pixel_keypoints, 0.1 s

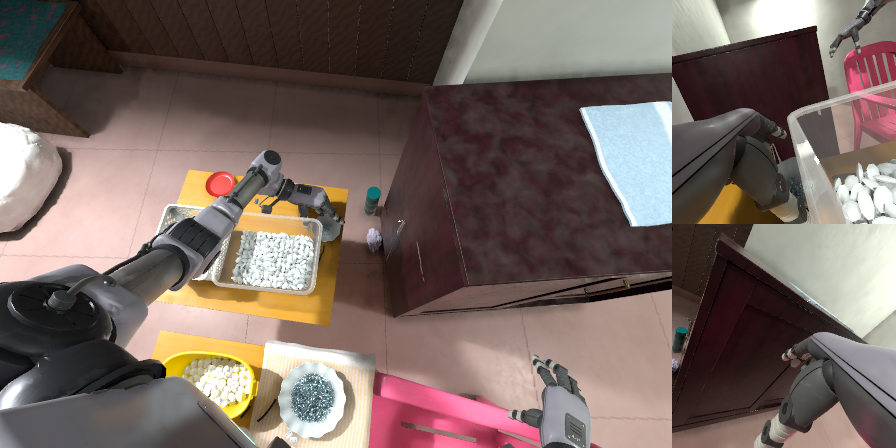R 379 326 608, 9 14 99, 53 -85 8, 96, tips 15 -12 123, 26 105 124, 5 106 125, -16 106 122, -40 102 103. L -33 -6 921, 39 66 64, -91 20 36, 70, tips 15 13 123, 26 -102 125, 5 -43 74, -11 -40 66, -27 -38 60. Base. Head 38 69. Camera 905, 0 -36 -93

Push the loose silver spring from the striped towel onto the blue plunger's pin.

R729787500 L472454504475502505505493503t500500500i500497499m500500500r500500500l500500500
